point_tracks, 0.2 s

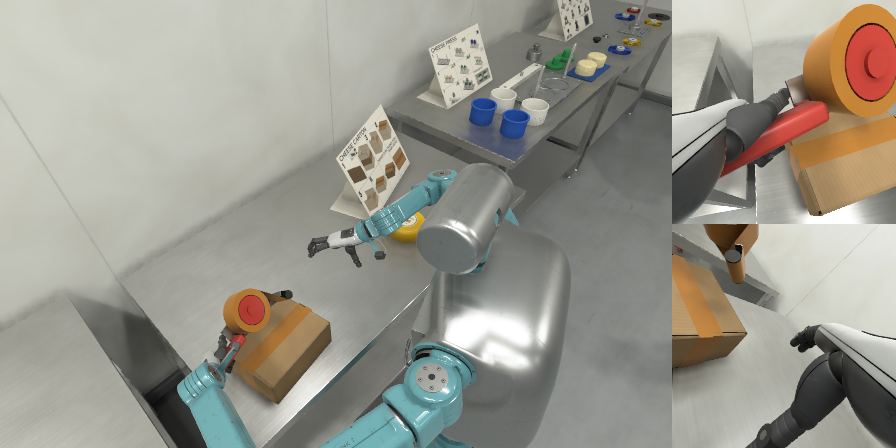R -5 110 1286, -20 68 71, -97 -23 -6, 96, tips 15 -28 114, 21 120 115, 4 122 115. L -239 349 1054, 53 32 79, 79 16 -59, 0, tips 64 -96 79, 21 -37 75, 4 -41 68. Base. Camera 1946, -4 -71 -70
0: (341.9, 233.1, 1.201)
1: (351.9, 263.7, 1.290)
2: (314.5, 255.1, 1.283)
3: (0.015, -0.028, 0.114)
4: (0.021, 0.120, 0.115)
5: (0.004, 0.122, 0.115)
10: (200.7, 361.2, 0.959)
11: (241.0, 366.0, 1.048)
12: (235.7, 363.1, 1.060)
13: (0.064, -0.096, 0.079)
14: (0.021, -0.037, 0.075)
15: (0.004, -0.041, 0.068)
base: (0.000, 0.000, 0.000)

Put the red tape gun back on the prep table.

0: (341.9, 228.8, 1.188)
1: (348.7, 260.8, 1.277)
2: (312.0, 248.0, 1.270)
3: (0.015, -0.024, 0.115)
4: (0.021, 0.117, 0.116)
5: (0.004, 0.120, 0.116)
10: (218.2, 341.1, 0.998)
11: (257.8, 346.6, 1.082)
12: (252.6, 344.7, 1.095)
14: (0.022, -0.038, 0.067)
15: (0.006, -0.043, 0.061)
